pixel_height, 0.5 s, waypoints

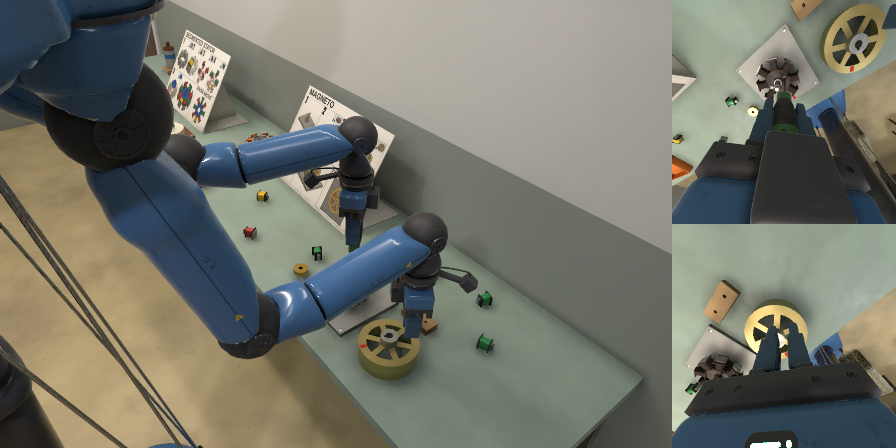R 149 723 662, 0 100 0, -2 0 -100, 16. L 43 633 835, 0 100 0, -19 0 -98, 30. Base. Camera 836, 0 59 81, 100 -1 0

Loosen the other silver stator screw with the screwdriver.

R411326112500500500500 L353235200500379500470 B500500500
